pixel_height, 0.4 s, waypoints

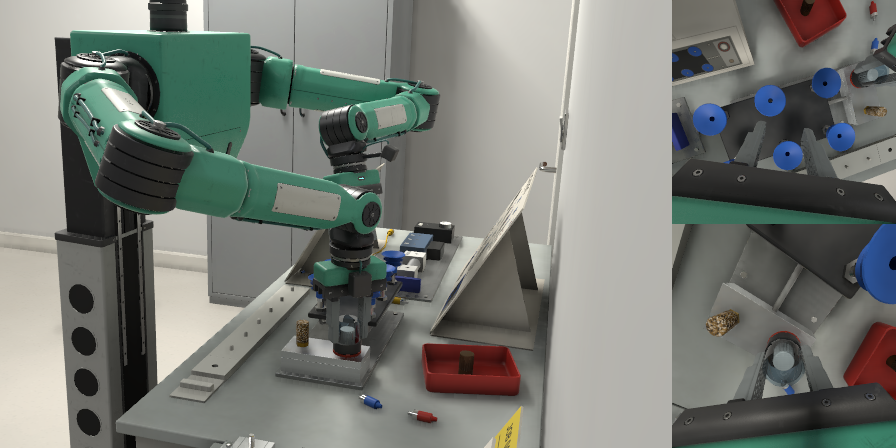R 34 495 1164, 0 100 1, 90 0 43, 42. L 58 390 1372, 19 95 -24, -69 -5 -72, 44. Base. Camera 575, 1 26 97, 100 -3 0

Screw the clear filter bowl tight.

R347331080500600501490 L360235185 B500500500
